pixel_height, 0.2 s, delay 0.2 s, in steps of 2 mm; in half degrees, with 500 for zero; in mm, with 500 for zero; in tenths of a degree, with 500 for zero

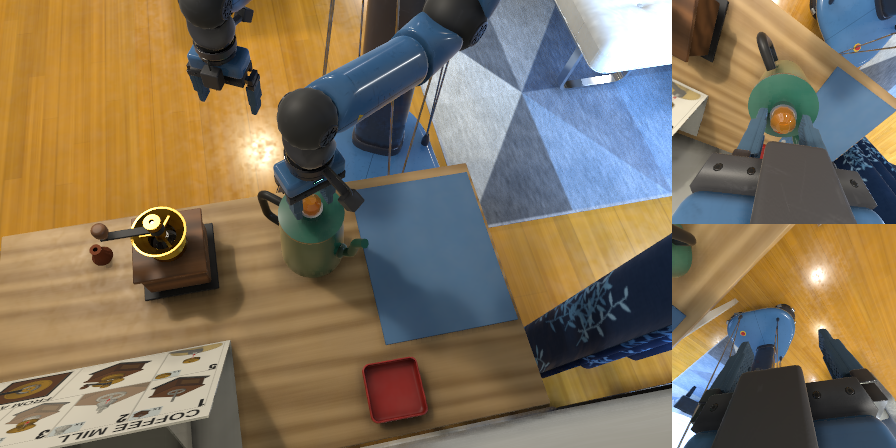R -183 771 614, 0 100 0, -96 0 28, 94. L -23 732 376, 0 100 0, 85 0 52, 47. Base. Camera 1739, 2 91 42, 100 -2 0

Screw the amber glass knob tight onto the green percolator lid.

R229097484 L310201503500501500477 B500500500
